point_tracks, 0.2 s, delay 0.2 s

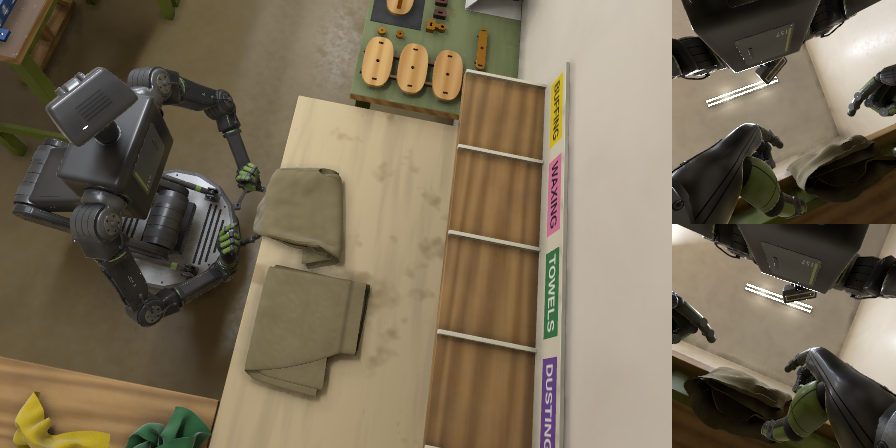R -279 24 1494, 81 -41 -42, -57 -39 -72, 53, tips 15 1 124, 15 94 125, 7 43 74, -10 40 66, -21 39 60. L -247 -124 1557, 67 28 -68, 57 39 72, 54, tips 15 0 125, 15 -94 126, 6 -44 74, -10 -40 66, -21 -39 60. Base. Camera 2102, 7 -35 -94
0: (216.9, 245.9, 1.544)
1: (252.7, 235.1, 1.520)
2: (236.0, 226.1, 1.467)
3: (0.015, 0.001, 0.124)
4: (0.015, 0.094, 0.125)
5: (0.007, 0.043, 0.074)
6: (-0.010, 0.040, 0.066)
7: (-0.021, 0.039, 0.060)
10: (237.9, 176.3, 1.639)
11: (265.8, 189.4, 1.584)
12: (250.0, 179.1, 1.530)
13: (0.015, 0.000, 0.125)
14: (0.015, -0.094, 0.126)
15: (0.006, -0.044, 0.074)
16: (-0.010, -0.040, 0.066)
17: (-0.021, -0.039, 0.060)
base: (0.000, 0.000, 0.000)

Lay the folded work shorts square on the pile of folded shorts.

0: (223.6, 255.4, 1.545)
1: (257.7, 243.1, 1.510)
2: (238.1, 234.2, 1.461)
3: (0.015, -0.001, 0.124)
4: (0.015, 0.096, 0.125)
5: (0.006, 0.043, 0.074)
7: (-0.021, 0.039, 0.059)
10: (244.8, 178.1, 1.643)
11: (271.0, 189.3, 1.576)
12: (252.7, 179.0, 1.527)
13: (0.015, 0.002, 0.124)
14: (0.015, -0.096, 0.126)
